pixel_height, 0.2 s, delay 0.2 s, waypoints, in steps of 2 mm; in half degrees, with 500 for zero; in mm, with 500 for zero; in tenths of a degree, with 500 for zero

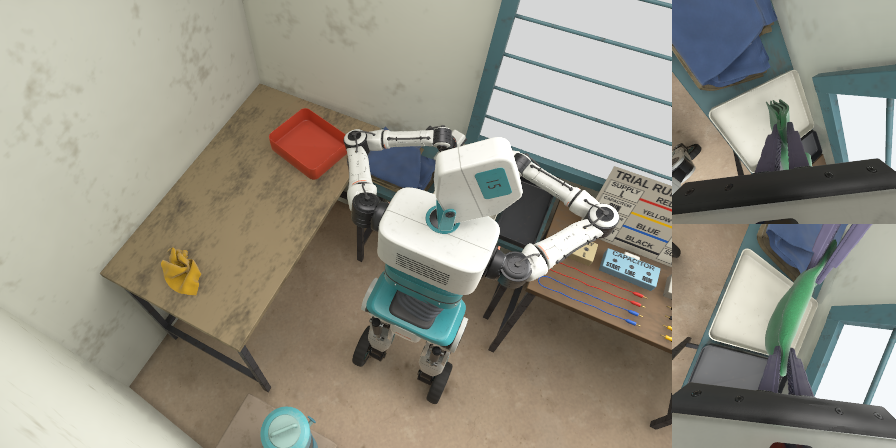R 548 1566 1151, 2 87 49, 18 -48 86, 12. L 408 1566 1224, 39 87 29, 60 -48 64, 11. Base. Camera 2596, -4 85 52, 100 4 0

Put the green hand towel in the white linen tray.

R500168495505501498494 L459154495506500498494 B500500499
